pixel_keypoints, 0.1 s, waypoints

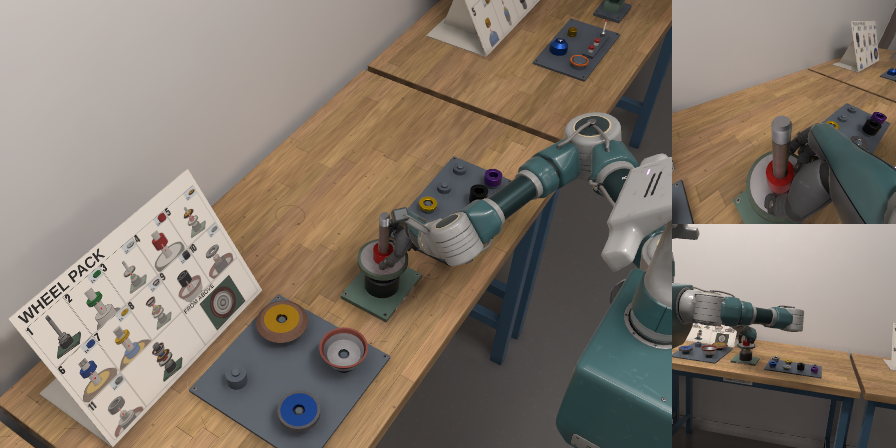R 95 51 1510, -54 55 64, 7 -73 68, 35, tips 15 13 125, 15 81 126, 6 44 72, -10 40 64, -22 39 56. Base. Camera 1244, -2 -69 -73

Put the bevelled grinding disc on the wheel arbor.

R588481495550551494551515496t499500500i499501500m500500502r500500502l500500502 B499500500
